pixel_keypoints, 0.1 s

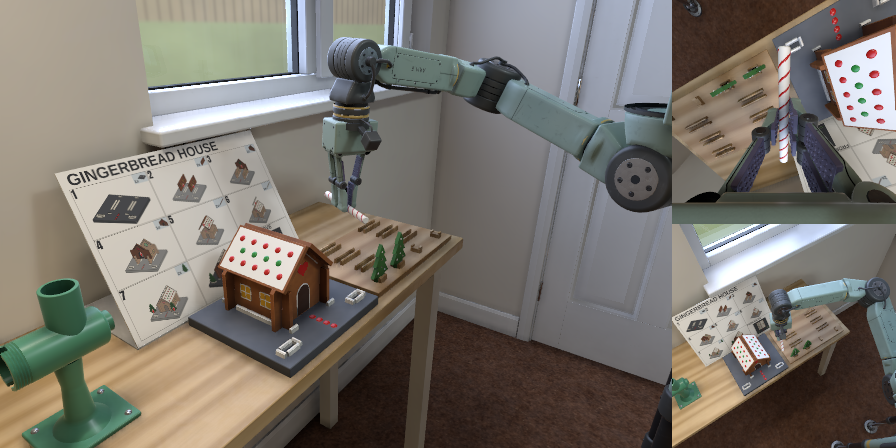R 18 -47 884, -5 92 39, -88 14 -45, 12. Base. Camera 475, 0 -92 -38

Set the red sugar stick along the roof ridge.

R490367460493465462481469461
